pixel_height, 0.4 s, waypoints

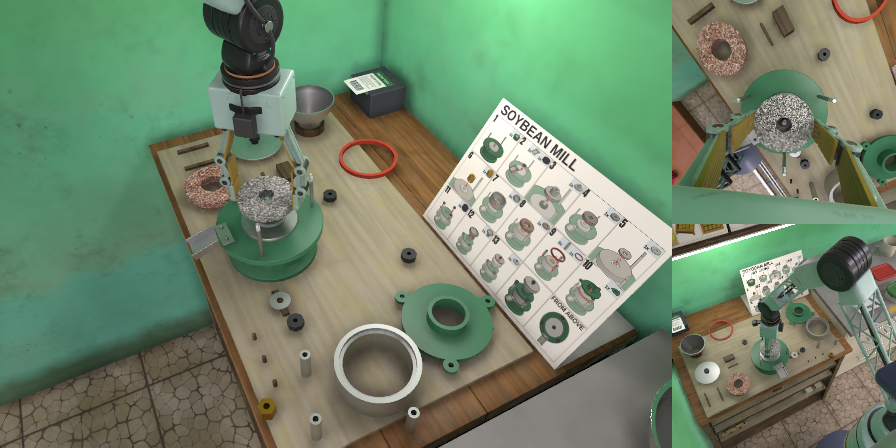R -131 668 730, 0 100 0, 98 0 -21, 107. Base. Camera 835, 0 72 70, 100 0 0

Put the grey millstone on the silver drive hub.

R265192165500500500489
